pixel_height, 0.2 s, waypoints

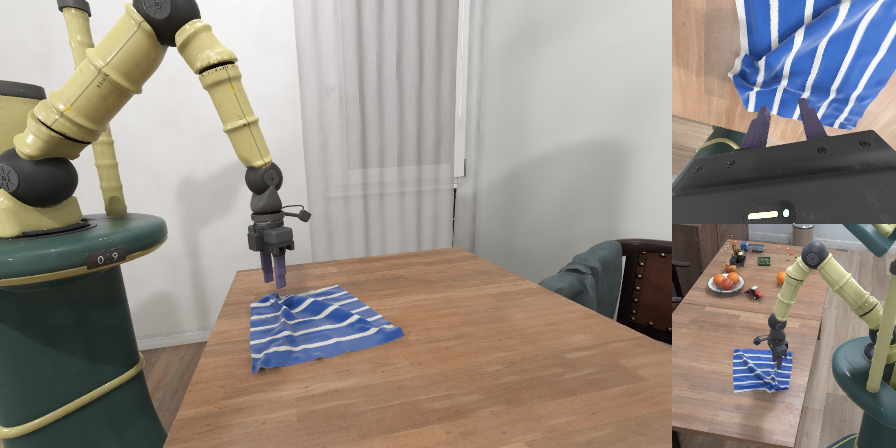R -150 250 627, 0 100 0, 68 0 -73, 40. Camera 339, -1 21 98, 100 5 0

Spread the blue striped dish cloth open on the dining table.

R268280080500500500489
